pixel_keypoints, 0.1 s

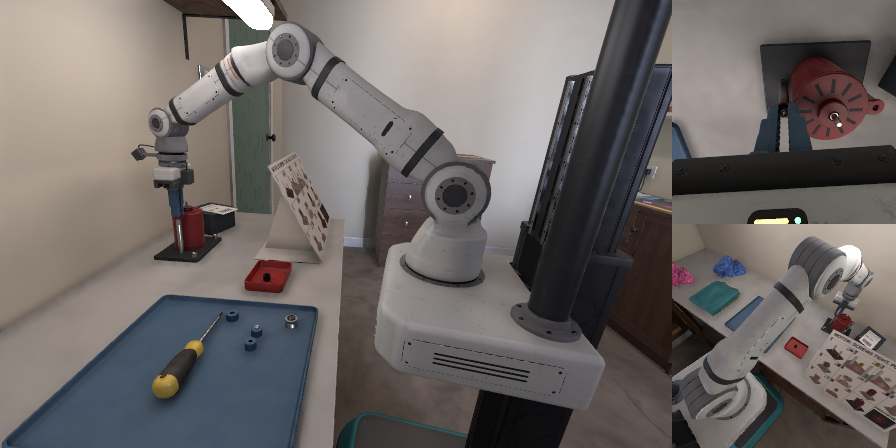R -422 -34 832, -7 95 32, -1 -32 95, 8. Base. Camera 1164, 6 -95 -31

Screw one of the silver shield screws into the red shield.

R337412499338481505344478495 B500500500
